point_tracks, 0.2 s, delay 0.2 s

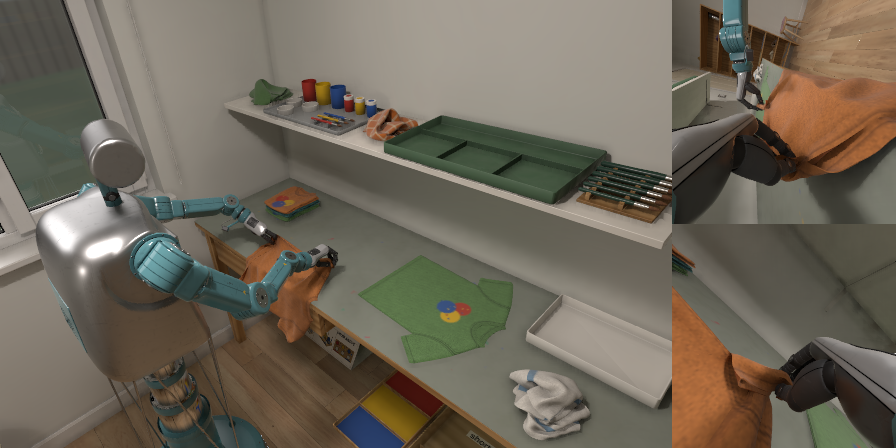R -24 148 1697, 45 53 72, 59 -78 20, 0, tips 13 46 121, 22 57 125, 3 57 124. L -264 67 1874, 51 53 68, -67 -26 70, 0, tips 16 -44 123, 22 -56 126, 2 -49 123. Base. Camera 1875, -9 -85 -52
0: (313.0, 247.1, 1.611)
1: (327.0, 265.1, 1.695)
2: (330.3, 260.8, 1.699)
3: (0.013, 0.046, 0.121)
4: (0.022, 0.057, 0.125)
5: (0.003, 0.057, 0.124)
10: (252.1, 224.0, 1.792)
11: (269.2, 238.7, 1.881)
12: (272.0, 240.1, 1.867)
13: (0.016, -0.044, 0.123)
14: (0.022, -0.056, 0.126)
15: (0.002, -0.049, 0.123)
base: (0.000, 0.000, 0.000)

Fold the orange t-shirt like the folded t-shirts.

0: (313.7, 247.2, 1.614)
1: (327.6, 265.3, 1.698)
2: (330.8, 261.0, 1.702)
3: (0.020, 0.076, 0.103)
4: (0.019, 0.031, 0.112)
5: (0.004, 0.045, 0.118)
10: (252.8, 224.0, 1.795)
11: (269.8, 238.8, 1.883)
12: (272.6, 240.2, 1.869)
13: (0.020, -0.079, 0.102)
14: (0.019, -0.028, 0.111)
15: (0.004, -0.042, 0.118)
base: (0.089, 0.014, -0.002)
